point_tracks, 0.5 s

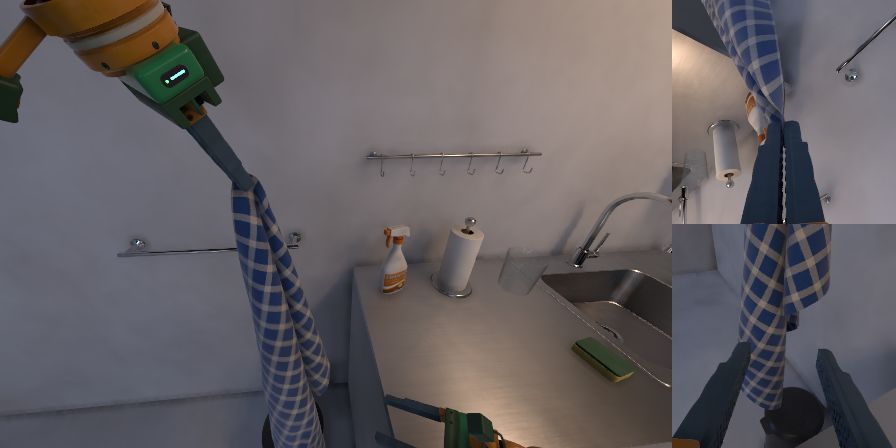R 96 363 416, -85 10 52, 45 -40 80, 54. L -117 -56 275, 16 48 86, -76 -49 42, 2. Head -5 28. Camera 1529, 0 -88 -47
0: (460.2, 445.5, 0.354)
1: (381.0, 441.6, 0.387)
2: (391.4, 397.8, 0.446)
10: (156.8, 73.9, 0.171)
11: (234.3, 173.8, 0.279)
12: (244.8, 181.0, 0.270)
head: (-0.088, 0.490)

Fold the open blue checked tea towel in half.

0: (460.3, 445.6, 0.353)
1: (381.0, 441.7, 0.387)
2: (391.5, 397.8, 0.446)
10: (156.8, 73.3, 0.171)
11: (234.1, 173.3, 0.279)
12: (245.0, 180.9, 0.270)
